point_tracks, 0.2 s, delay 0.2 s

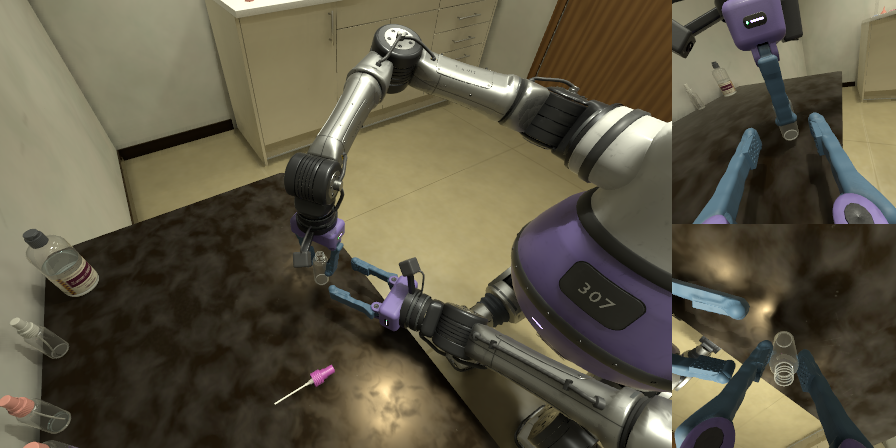R -31 76 642, 1 69 73, -87 -35 35, 29. L 23 104 616, -82 -30 49, 56 -61 56, 60. Camera 578, -1 -69 -73
0: (316.0, 219.2, 0.555)
1: (330.4, 266.6, 0.633)
2: (308.8, 256.7, 0.650)
10: (406.0, 305.3, 0.557)
11: (358.4, 263.9, 0.639)
12: (335.3, 293.7, 0.594)

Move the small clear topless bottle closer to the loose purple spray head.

0: (316.1, 219.0, 0.554)
1: (334.9, 268.6, 0.630)
2: (304.6, 254.7, 0.654)
10: (406.0, 304.9, 0.558)
11: (358.5, 263.6, 0.639)
12: (335.4, 293.3, 0.595)
